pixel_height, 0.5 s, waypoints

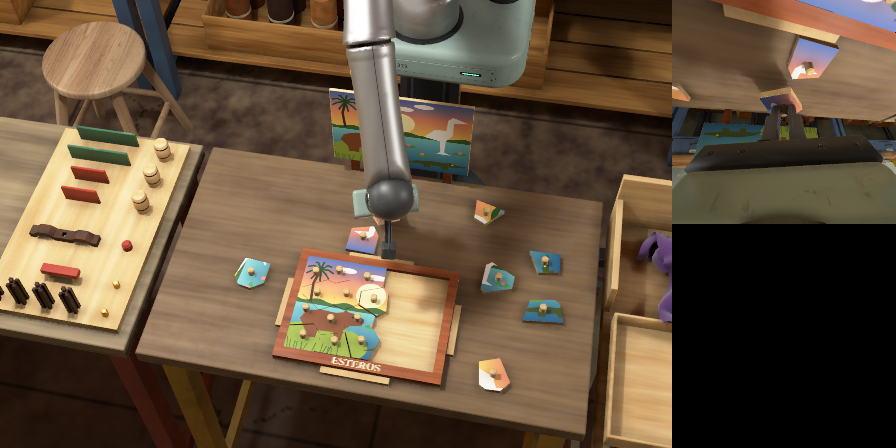R 15 1410 1041, -5 84 55, -100 0 -10, 11. Base. Camera 1480, -4 81 58, 100 5 0

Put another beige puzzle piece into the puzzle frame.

R394237070500433501498 B500500500
